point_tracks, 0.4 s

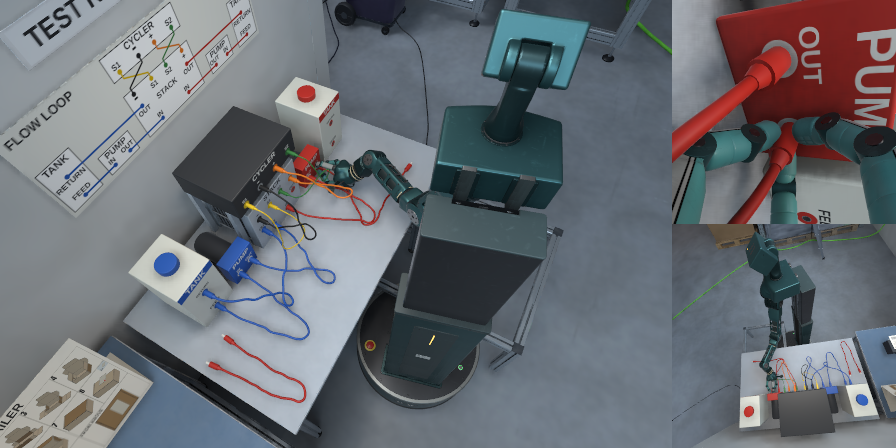R -57 -208 1511, -77 -27 57, 9 -94 -33, 11, tips 0 -12 150, 14 8 150, -11 7 149. Base. Camera 2055, -6 -50 -86
0: (345.1, 173.4, 1.443)
1: (319.3, 170.9, 1.516)
2: (319.9, 162.7, 1.506)
3: (0.000, -0.012, 0.150)
4: (0.014, 0.008, 0.150)
5: (-0.011, 0.007, 0.149)
base: (0.000, 0.000, 0.000)

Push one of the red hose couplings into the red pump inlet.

0: (342.3, 172.6, 1.447)
1: (316.7, 170.3, 1.520)
2: (317.4, 161.4, 1.509)
3: (0.000, 0.010, 0.136)
4: (-0.014, -0.008, 0.128)
5: (0.014, -0.016, 0.127)
